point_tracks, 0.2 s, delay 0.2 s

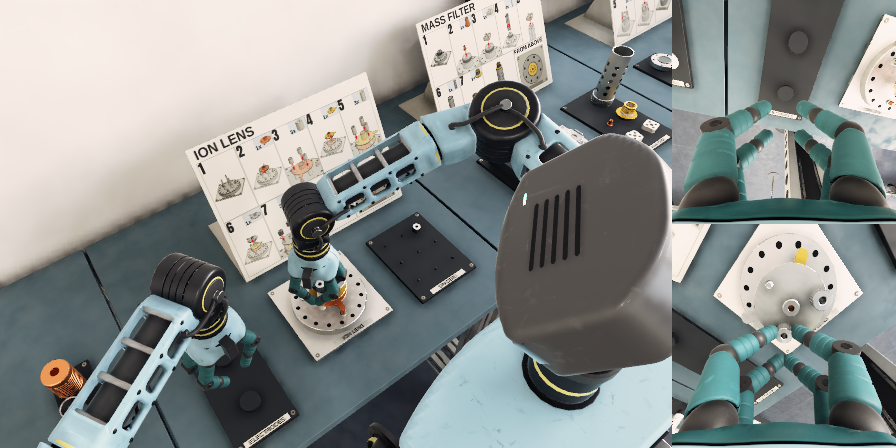R -33 122 910, 4 63 77, 98 11 -14, 11, tips 18 -13 130, 19 14 130, -19 5 130, -19 -6 130. L -169 214 775, 4 64 77, 67 -59 45, 25, tips 19 21 131, 19 -21 131, -19 -20 131, -19 20 131. Base. Camera 892, -4 -63 -77
0: (311.8, 251.2, 0.817)
1: (308.4, 289.0, 0.912)
2: (325.3, 291.2, 0.908)
3: (0.018, -0.013, 0.130)
4: (0.019, 0.014, 0.130)
5: (-0.019, 0.005, 0.130)
6: (-0.019, -0.006, 0.130)
10: (207.7, 324.5, 0.682)
11: (236.9, 351.4, 0.785)
12: (214.3, 372.3, 0.765)
13: (0.019, 0.021, 0.131)
14: (0.019, -0.021, 0.131)
15: (-0.019, -0.020, 0.131)
16: (-0.019, 0.020, 0.131)
base: (0.000, 0.000, 0.000)

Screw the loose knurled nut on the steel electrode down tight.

0: (311.4, 252.4, 0.815)
1: (303.2, 289.6, 0.911)
2: (329.7, 293.1, 0.904)
3: (0.019, -0.024, 0.130)
4: (0.019, 0.024, 0.131)
5: (-0.019, 0.020, 0.130)
6: (-0.019, -0.019, 0.131)
10: (207.4, 325.1, 0.682)
11: (236.6, 351.9, 0.785)
12: (214.1, 372.7, 0.764)
15: (-0.019, -0.021, 0.131)
